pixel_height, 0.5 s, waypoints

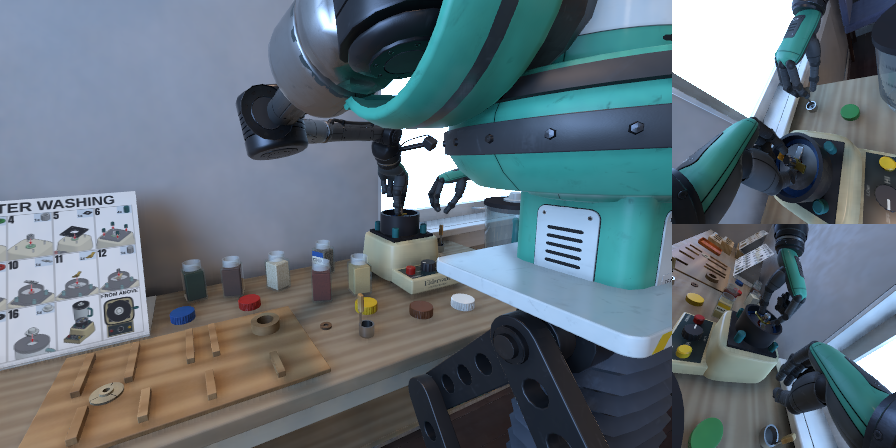R 305 193 942, -26 96 2, -96 -26 6, 10, tips 15 35 124, 21 59 125, 4 60 125, -12 60 122, -27 62 109. L 165 175 869, 0 100 0, -38 0 -92, 13, tips 15 -27 125, 15 -66 125, 6 -43 74, -10 -40 66, -21 -39 60. Base. Camera 343, -1 24 97, 100 3 0

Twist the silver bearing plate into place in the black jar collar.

R442207150500500500501t500500500i500500500m500500500r500500500l500500500 L399208168500501500489t501490498i501508498m500500498r500499499l500500499 B500500500
